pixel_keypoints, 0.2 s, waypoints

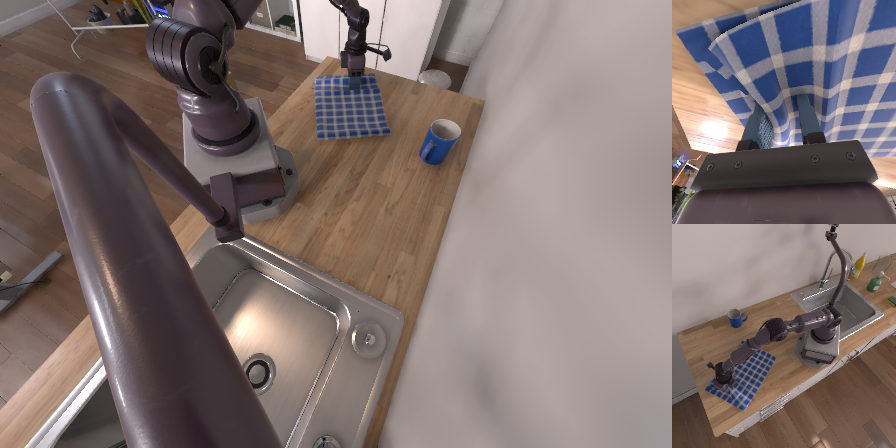R 63 -507 798, 0 40 92, 7 91 -40, 33. Camera 506, 0 -45 -90

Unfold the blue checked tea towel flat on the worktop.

R519232496516283495517294501
